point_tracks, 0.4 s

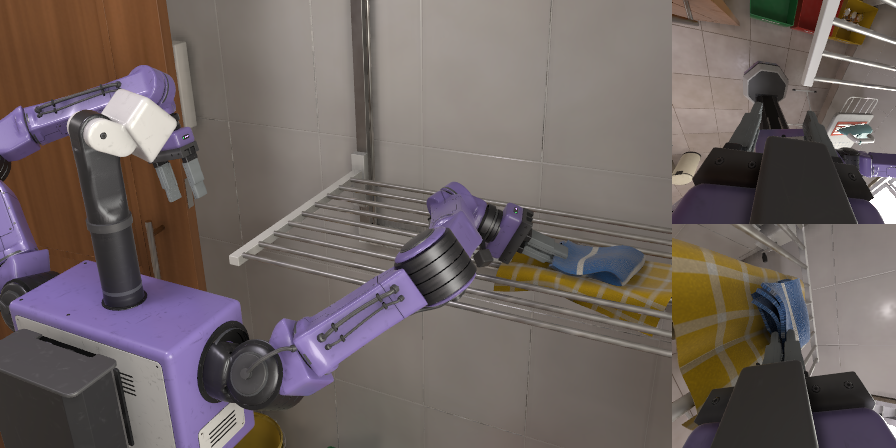R 399 56 1388, 91 41 -1, 32 -75 -58, 8. L -293 -62 1514, 27 92 28, 82 -7 -56, 60. Camera 1847, -5 -91 -42
0: (496.1, 226.9, 1.390)
1: (553.5, 259.9, 1.397)
2: (561.3, 248.5, 1.380)
10: (164.8, 133.1, 1.480)
11: (200.2, 189.5, 1.491)
12: (171.0, 193.5, 1.537)

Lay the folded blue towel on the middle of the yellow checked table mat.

0: (496.4, 226.7, 1.390)
1: (551.4, 263.3, 1.402)
2: (564.1, 244.6, 1.374)
10: (165.1, 133.0, 1.481)
11: (200.4, 189.5, 1.491)
12: (171.2, 193.5, 1.536)
